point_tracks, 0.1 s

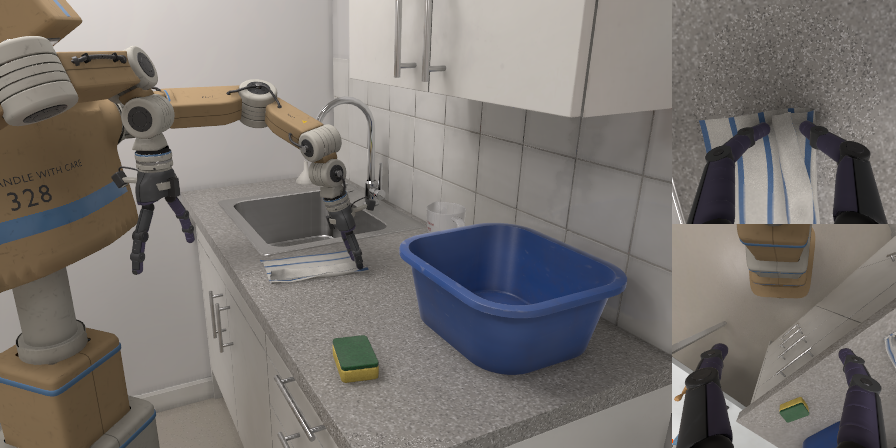R -302 46 983, 1 94 34, 35 -32 88, 126, tips 0 -74 146, 0 74 147. L 49 87 1370, 29 87 39, 25 33 -91, 34, tips 0 26 146, 0 -24 146. Camera 567, -1 -94 -34
0: (156.3, 183.3, 0.942)
1: (136.9, 264.6, 0.919)
2: (188.7, 234.8, 1.047)
3: (0.000, -0.074, 0.146)
4: (0.000, 0.074, 0.147)
10: (340.9, 215.6, 1.323)
11: (358.1, 262.6, 1.345)
12: (352.0, 254.2, 1.394)
13: (0.000, 0.026, 0.146)
14: (0.000, -0.024, 0.146)

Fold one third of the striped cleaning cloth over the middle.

0: (156.3, 183.3, 0.942)
1: (137.0, 264.6, 0.919)
2: (188.7, 234.8, 1.047)
10: (340.9, 215.8, 1.323)
11: (358.2, 262.9, 1.344)
12: (351.9, 254.2, 1.395)
13: (0.000, 0.027, 0.146)
14: (0.000, -0.026, 0.146)
